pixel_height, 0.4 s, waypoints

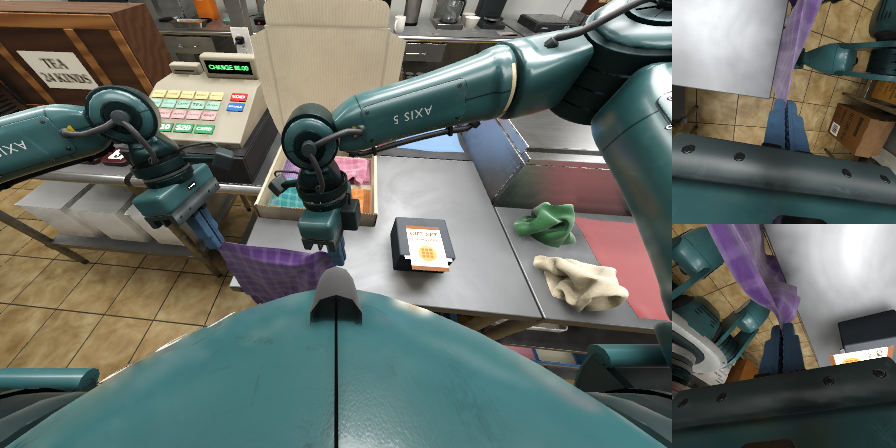R 5 344 196, 16 96 -21, 27 17 95, 2. L -217 332 223, 19 95 -25, -10 -24 -97, 2. Base. Head 0 52. Camera 497, 0 79 62, 100 0 0

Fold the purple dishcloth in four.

R338245150498497503498 L218230162498500500498 B500500500 E499499
